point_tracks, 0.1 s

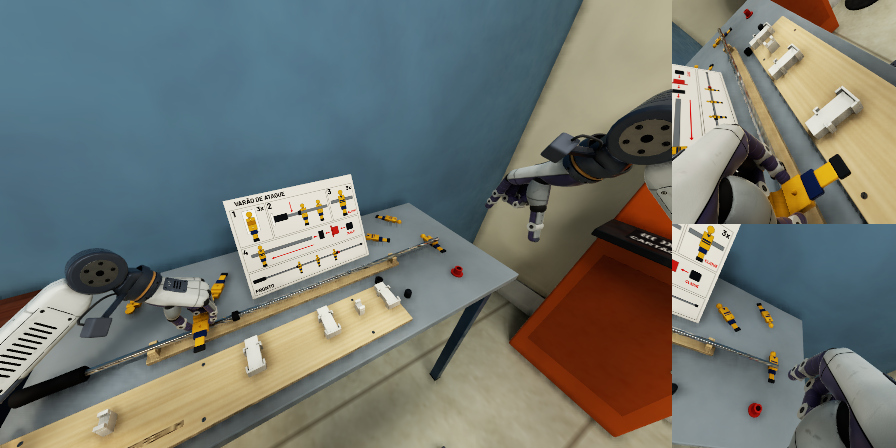R 354 -13 457, 0 82 57, -13 -57 81, 72, tips 15 -12 123, 15 106 124, 6 44 75, -10 40 66, -21 39 60. L -312 226 514, -6 82 57, -92 18 -35, 17, tips 15 -24 125, 15 -68 126, 7 -43 70, -10 -41 62, -21 -39 56. Base. Camera 574, 0 -82 -57
0: (539.2, 159.0, 0.388)
1: (527.2, 230.2, 0.420)
2: (492.6, 205.5, 0.494)
3: (0.015, -0.012, 0.123)
4: (0.015, 0.106, 0.124)
5: (0.006, 0.044, 0.075)
6: (-0.010, 0.040, 0.066)
7: (-0.021, 0.039, 0.060)
10: (181.7, 287.4, 0.445)
11: (189.9, 324.3, 0.507)
12: (208.0, 319.0, 0.520)
13: (0.015, -0.024, 0.125)
14: (0.015, -0.068, 0.126)
15: (0.007, -0.043, 0.070)
16: (-0.010, -0.041, 0.062)
17: (-0.021, -0.039, 0.056)
base: (0.000, 0.000, 0.000)

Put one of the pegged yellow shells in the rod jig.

0: (539.2, 159.0, 0.388)
1: (527.2, 230.1, 0.420)
2: (492.6, 205.5, 0.494)
4: (0.016, 0.106, 0.124)
10: (207.6, 299.3, 0.427)
11: (212.5, 336.1, 0.489)
12: (229.3, 330.4, 0.502)
13: (0.015, -0.027, 0.124)
14: (0.015, -0.066, 0.125)
15: (0.007, -0.044, 0.072)
16: (-0.010, -0.041, 0.063)
